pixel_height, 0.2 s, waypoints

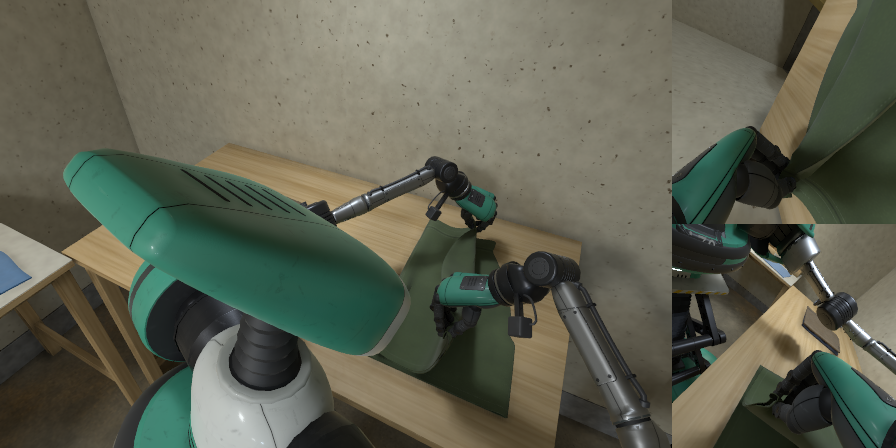R 188 613 455, -7 100 2, -88 -7 47, 0, tips 14 36 124, 22 51 126, 2 50 127, -13 47 121, -28 49 109. L 353 690 834, 18 90 41, -88 -4 47, 0, tips 16 -38 124, 21 -53 126, 4 -47 125, -12 -47 122, -28 -49 109. Base. Camera 762, -1 63 78, 100 1 0

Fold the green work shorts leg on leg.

R455340127501500502500t505532484i497482492m503489494r500500500l500500500 L475228064502500501500t504469485i499520491m501509495r500500500l500500500 B500500500
